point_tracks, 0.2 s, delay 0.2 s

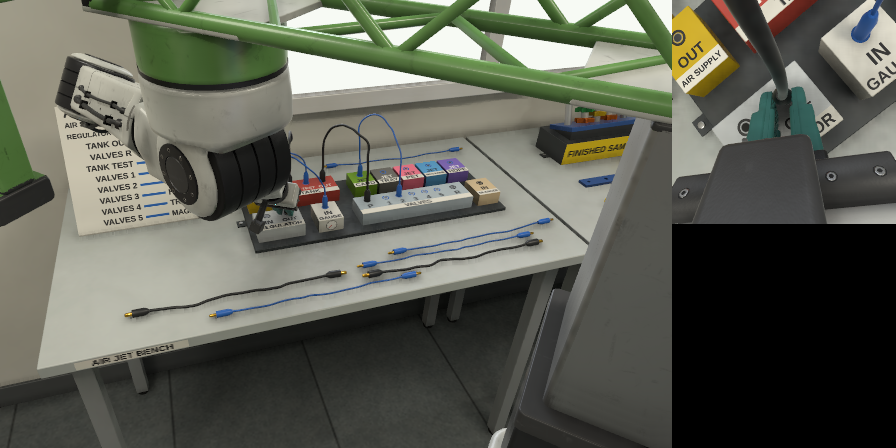R -119 -36 1244, 11 28 95, 98 14 -16, 15. Base. Camera 755, 2 -82 -57
0: (273.2, 190.0, 1.130)
1: (277.4, 206.5, 1.247)
2: (291.8, 208.6, 1.241)
base: (0.000, 0.000, 0.000)

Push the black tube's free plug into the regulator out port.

0: (274.5, 196.2, 1.138)
1: (281.7, 213.3, 1.253)
2: (289.8, 214.5, 1.250)
